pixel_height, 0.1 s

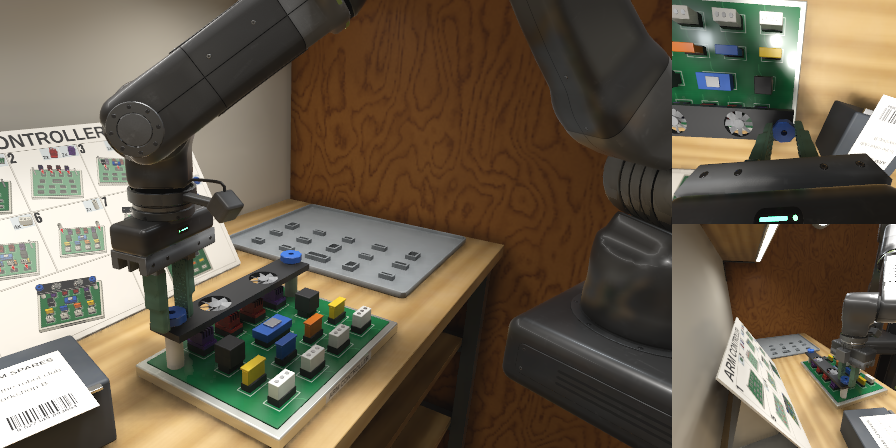R -178 284 501, 0 100 0, -40 0 -92, 29. Base. Camera 375, 1 32 95, 100 -4 0

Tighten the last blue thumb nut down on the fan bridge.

R171313090500506500471 B500500500
